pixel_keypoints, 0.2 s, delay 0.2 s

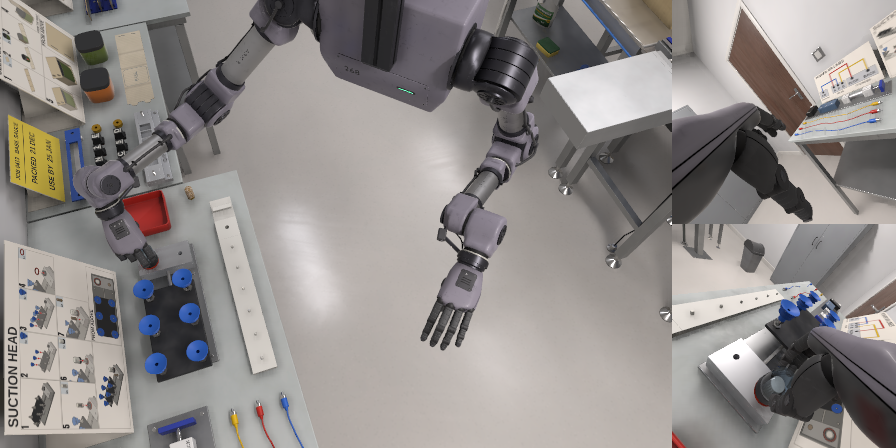R -483 70 1351, -2 49 87, 55 73 -40, 35, tips 15 22 124, 23 73 125, 5 72 125, -11 40 64, -27 38 57. L 213 208 1137, -24 82 53, 39 -41 82, 96, tips 15 12 123, 26 -105 124, 5 -106 125, -16 -106 122, -40 -102 103. Base. Camera 1306, 1 -50 -87

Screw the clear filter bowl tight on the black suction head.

R294506500312531498305551500t503521494i499488497m500488497r500500495l500500497 L619580500605622500592668500 B500500500
